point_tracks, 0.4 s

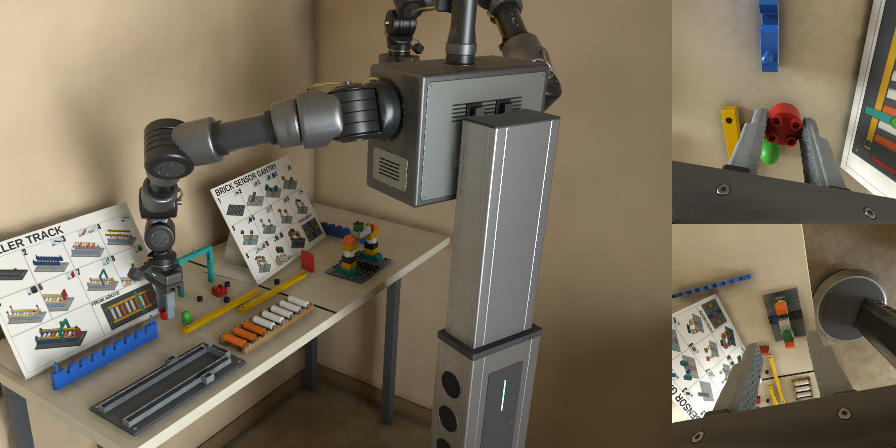R 179 -371 1949, -1 93 36, 83 21 -51, 41. L -423 215 1667, -2 93 36, -67 -28 68, 30. Base. Camera 855, 2 -93 -36
0: (398.2, 53.8, 1.906)
1: (387.1, 94.8, 1.965)
2: (405.5, 97.2, 1.933)
10: (161.7, 265.7, 1.623)
11: (160.3, 305.7, 1.684)
12: (170.3, 313.1, 1.650)
base: (0.000, 0.000, 0.000)

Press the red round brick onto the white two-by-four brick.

0: (398.5, 53.8, 1.906)
1: (387.4, 94.7, 1.964)
2: (405.8, 97.1, 1.933)
10: (197.3, 240.9, 1.640)
11: (197.9, 283.6, 1.690)
12: (202.4, 286.3, 1.676)
